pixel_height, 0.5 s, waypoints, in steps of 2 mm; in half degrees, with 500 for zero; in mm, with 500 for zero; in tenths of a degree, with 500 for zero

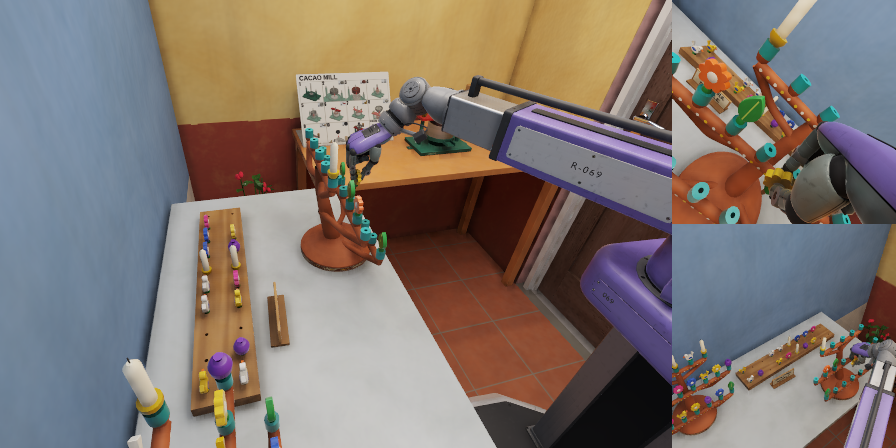R 72 438 793, -9 99 8, -97 -7 -25, 0, tips 15 40 121, 16 60 122, 7 32 71, -7 29 64, -17 31 56. Base. Camera 1468, 2 60 80, 100 -4 0

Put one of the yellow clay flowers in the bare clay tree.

R361190491489499497500t502515494i502487496m500500500r500500499l500500501 B500500500
